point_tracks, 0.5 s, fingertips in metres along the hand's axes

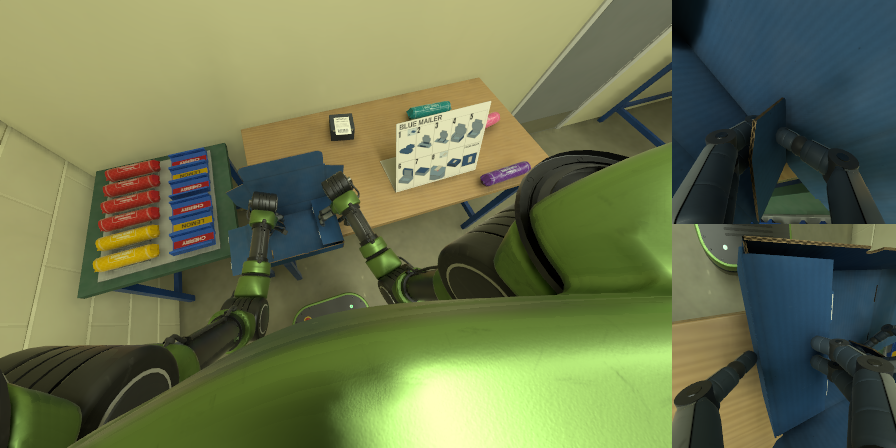R -17 -14 893, -37 47 80, -89 9 -46, 58, tips 0 -39 146, 12 37 147, -12 36 146. L -249 5 945, 7 4 100, -48 88 0, 0, tips 0 -1 138, 12 -13 147, -12 -12 146. Base. Camera 892, 0 -41 -91
0: (342.7, 203.1, 0.797)
1: (339.4, 218.6, 0.911)
2: (321.9, 220.2, 0.875)
3 thumb: (0.000, -0.039, 0.146)
4 index: (0.012, 0.037, 0.147)
5 middle: (-0.012, 0.036, 0.146)
10: (265.3, 223.1, 0.826)
11: (274.9, 226.2, 0.945)
12: (277.1, 222.1, 0.945)
13 thumb: (0.000, -0.001, 0.138)
14 index: (0.012, -0.013, 0.147)
15 middle: (-0.012, -0.012, 0.146)
base: (0.000, 0.000, 0.000)

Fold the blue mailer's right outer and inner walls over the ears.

0: (334.6, 205.4, 0.796)
1: (335.1, 219.6, 0.907)
2: (327.0, 221.3, 0.900)
3 thumb: (0.000, -0.012, 0.139)
4 index: (0.012, 0.017, 0.143)
5 middle: (-0.012, 0.017, 0.142)
10: (265.6, 223.3, 0.829)
11: (275.2, 226.6, 0.949)
12: (277.4, 222.4, 0.949)
13 thumb: (0.000, -0.009, 0.134)
14 index: (0.012, 0.005, 0.139)
15 middle: (-0.012, 0.002, 0.141)
